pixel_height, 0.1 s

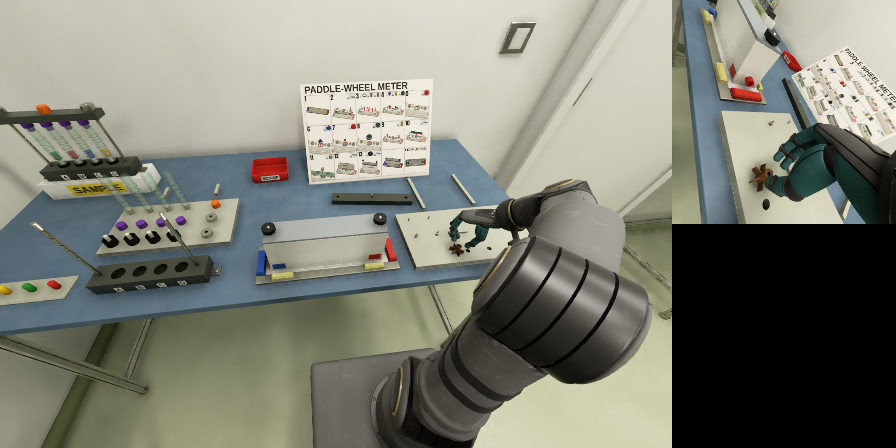R 303 464 379, 0 100 0, -62 0 78, 18, tips 12 24 104, 20 55 105, 5 54 105. Base. Head -7 47. Camera 530, 0 73 68, 100 0 0

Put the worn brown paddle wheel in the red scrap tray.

R460240060500500500501t500500500i500500500m500500499 B500500500
